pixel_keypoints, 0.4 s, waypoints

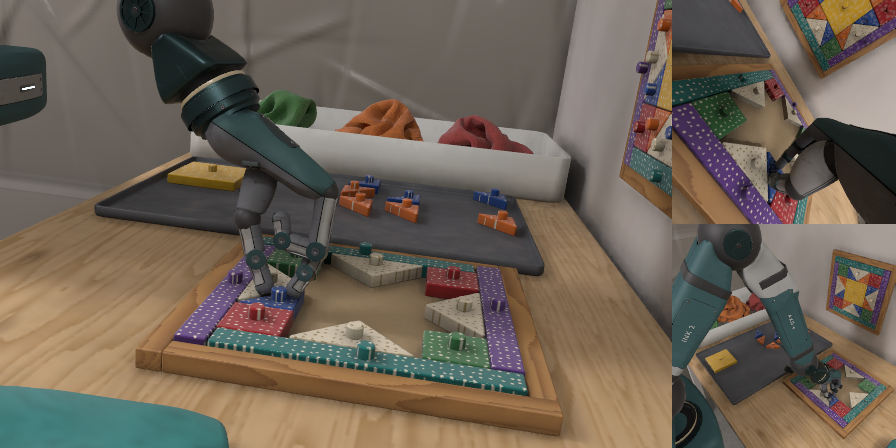R -46 47 566, -11 99 3, 99 11 -6, 2, tips 16 34 124, 16 59 125, 7 44 68. Base. Camera 1033, 9 -96 -28

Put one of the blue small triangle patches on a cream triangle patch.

R460369500428581500462587500t500497500i499504500m500500500 B500500500
